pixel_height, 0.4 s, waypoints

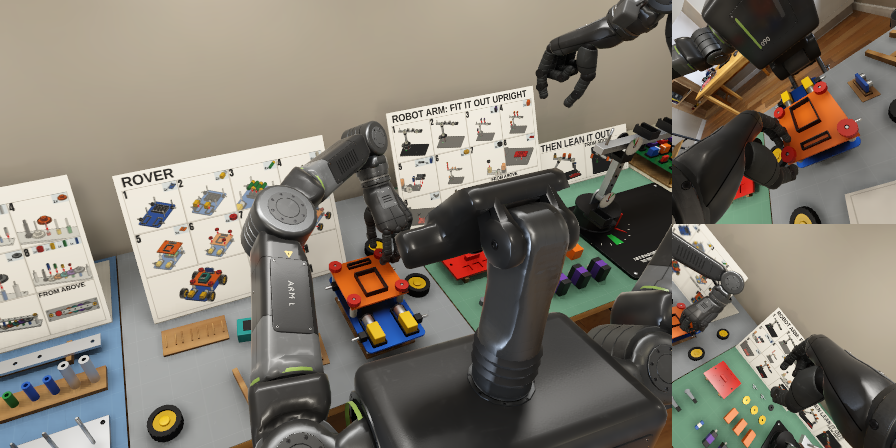R 387 348 768, 0 100 0, -67 0 74, 17, tips 15 24 124, 15 69 126, 6 44 74, -10 40 66, -21 40 59. L 93 654 698, -1 100 -1, -48 0 88, 35, tips 15 -22 125, 24 -72 125, 6 -72 125, -10 -40 66, -22 -39 60. Base. Camera 758, 0 64 77, 100 0 0

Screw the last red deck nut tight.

R556094409500500500501t500500501i500499500m500500500r500500500l500500501 L379247110501409500501t500500500i500500500m500500500r500500500l500500500 B500500500
